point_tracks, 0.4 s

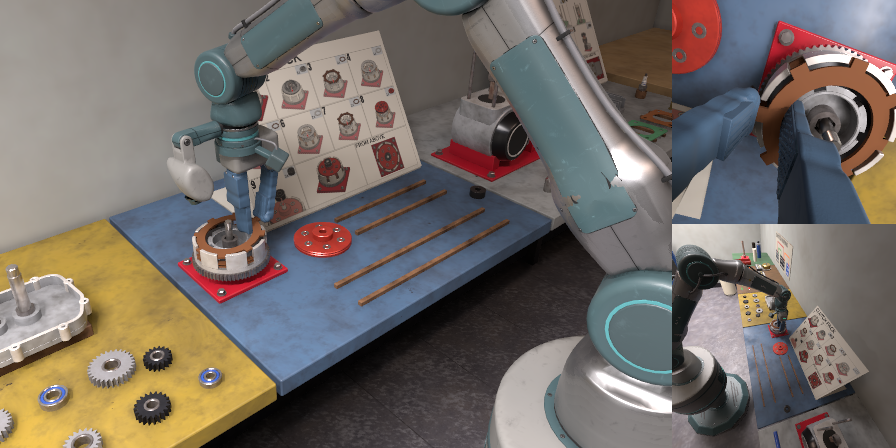R -143 -2 973, 1 84 54, -73 37 -57, 21. Base. Camera 584, 1 -85 -52
0: (238.9, 154.2, 0.909)
1: (256.5, 217.1, 0.985)
2: (235.9, 226.5, 0.962)
base: (0.000, 0.000, 0.000)

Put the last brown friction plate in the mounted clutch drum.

0: (239.4, 155.7, 0.909)
1: (254.5, 219.3, 0.983)
2: (238.4, 226.7, 0.965)
